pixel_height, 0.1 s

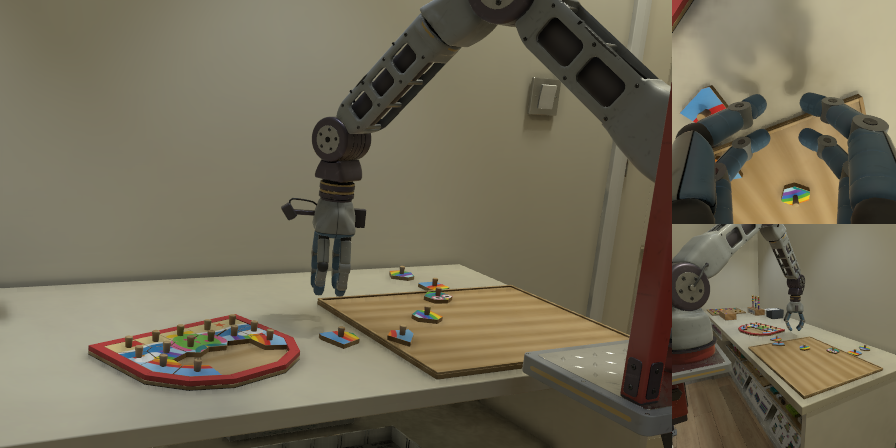R 24 411 1491, 0 100 0, -12 0 99, 28, tips 18 -22 146, 18 22 147, -18 22 146, -18 -22 146. Camera 478, 2 20 98, 100 -9 0

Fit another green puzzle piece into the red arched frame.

R344274069500498500501i500500500m500500500r500501500
